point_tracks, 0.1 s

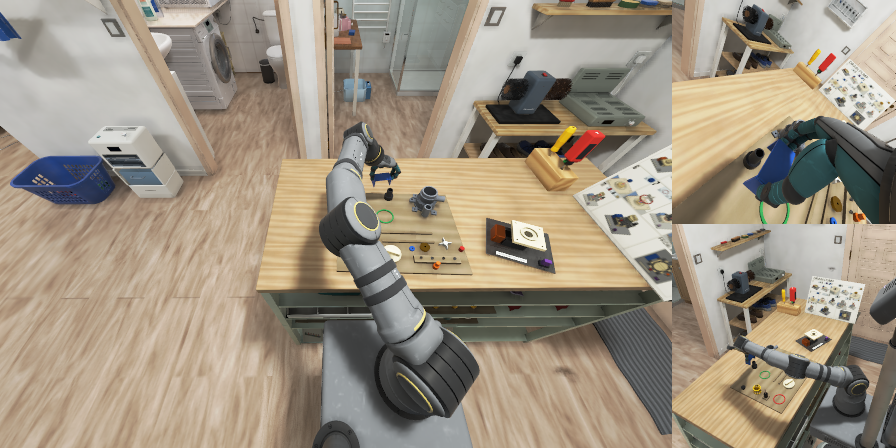R 157 -161 801, -2 49 87, 99 -12 9, 53, tips 13 6 104, 20 72 105, 5 72 105. Base. Head 0 53. Camera 677, 0 -60 -80
0: (389.0, 149.1, 0.696)
1: (370.7, 177.0, 0.797)
2: (391.6, 174.8, 0.804)
3: (0.013, 0.006, 0.104)
4: (0.020, 0.072, 0.105)
5: (0.005, 0.072, 0.105)
base: (0.000, 0.000, 0.000)
head: (-0.001, 0.924)

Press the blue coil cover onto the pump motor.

0: (406.4, 151.3, 0.681)
1: (387.7, 180.6, 0.780)
2: (403.7, 176.8, 0.790)
3: (0.014, 0.028, 0.101)
4: (0.019, 0.061, 0.104)
5: (0.005, 0.061, 0.103)
head: (0.001, 0.924)
